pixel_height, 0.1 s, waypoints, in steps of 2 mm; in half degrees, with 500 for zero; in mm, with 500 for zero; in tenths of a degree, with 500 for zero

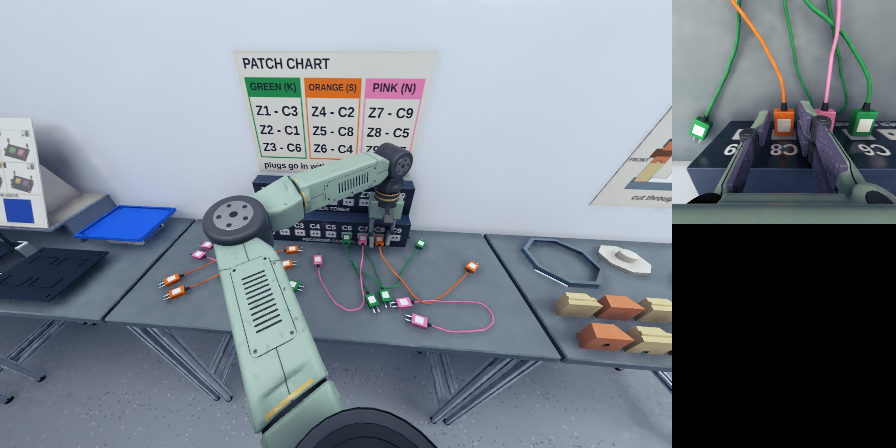R 132 456 500, 0 100 0, -100 0 9, 36. Base. Camera 1359, 0 62 78, 100 0 0

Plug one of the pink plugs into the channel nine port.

R380236460500500500500 B500500500
